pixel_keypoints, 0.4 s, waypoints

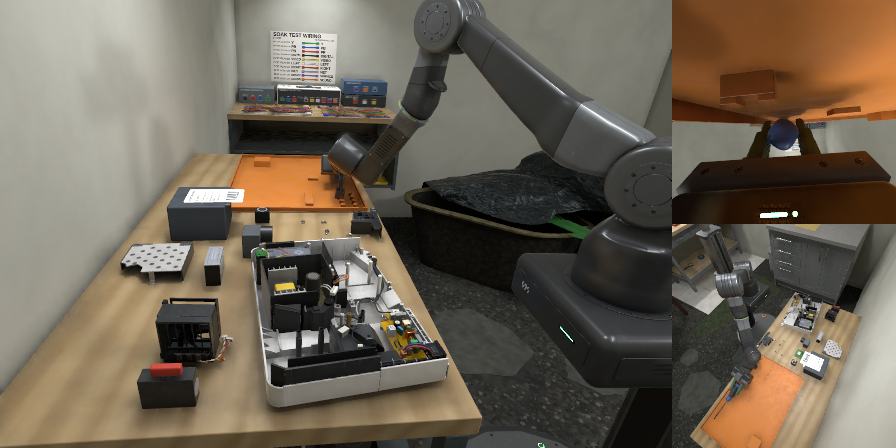R 8 -154 1206, -7 7 100, -100 -2 -7, 33. Camera 379, 5 -91 -41

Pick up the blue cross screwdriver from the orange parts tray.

R506369444512389449496387450
